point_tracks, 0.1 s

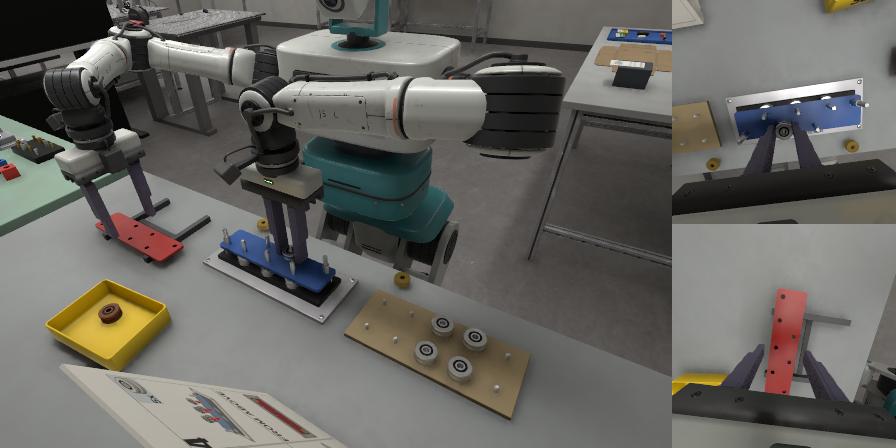R -408 -8 775, 4 80 60, 55 -52 65, 72. L -77 46 677, 5 80 60, -83 -30 47, 31. Base. Camera 492, -5 -80 -60
0: (106.3, 165.2, 0.703)
1: (108.6, 231.1, 0.745)
2: (150.0, 207.5, 0.804)
10: (281.2, 190.9, 0.605)
11: (279.3, 244.6, 0.689)
12: (302.2, 254.2, 0.665)
base: (0.000, 0.000, 0.000)

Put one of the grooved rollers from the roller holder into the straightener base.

0: (106.2, 165.2, 0.702)
1: (108.5, 231.1, 0.744)
2: (149.9, 207.5, 0.804)
10: (281.3, 191.5, 0.605)
11: (276.1, 243.6, 0.693)
12: (305.7, 256.2, 0.662)
